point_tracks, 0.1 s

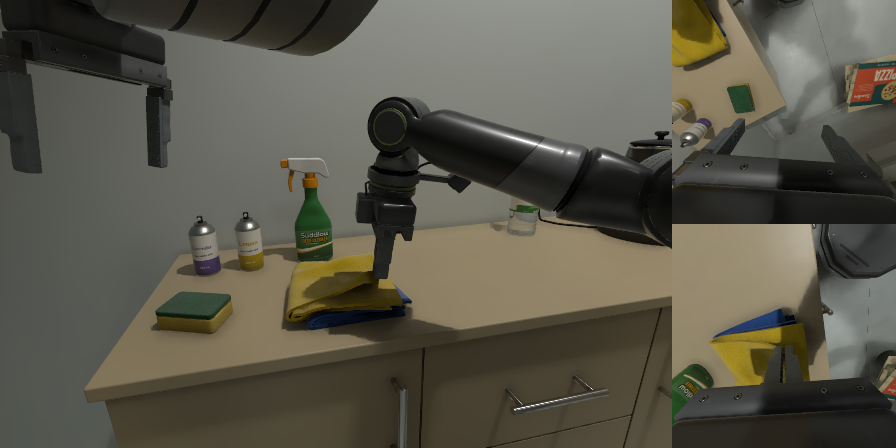R 67 67 498, -7 92 39, 2 39 -92, 4. L -225 -65 318, -11 96 25, -38 19 -91, 110. Camera 286, -4 -96 -29
0: (390.2, 191.1, 0.452)
1: (378.6, 263.3, 0.509)
2: (380.9, 271.4, 0.487)
10: (92.8, 16.4, 0.288)
11: (18.3, 156.3, 0.260)
12: (160.0, 155.1, 0.377)

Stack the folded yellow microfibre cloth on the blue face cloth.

0: (395.4, 196.9, 0.457)
1: (384.0, 269.3, 0.511)
2: (387.7, 277.6, 0.487)
